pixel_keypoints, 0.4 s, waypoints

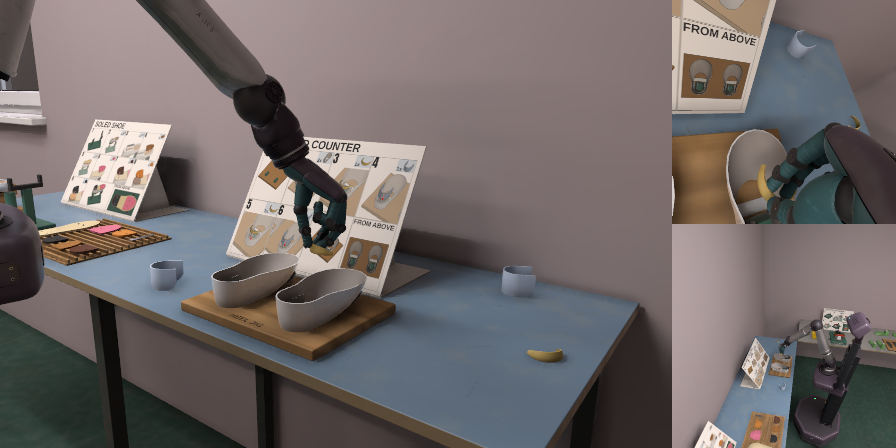R -35 26 895, -15 97 20, 97 11 20, 2, tips 15 38 125, 24 54 126, 7 55 126, -10 41 60, -22 41 55. Base. Camera 1160, 0 -97 -24

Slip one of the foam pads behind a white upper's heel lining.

R412423543393529518402531525t501508497i499497498m500497498r500500500l500500500 B500500500
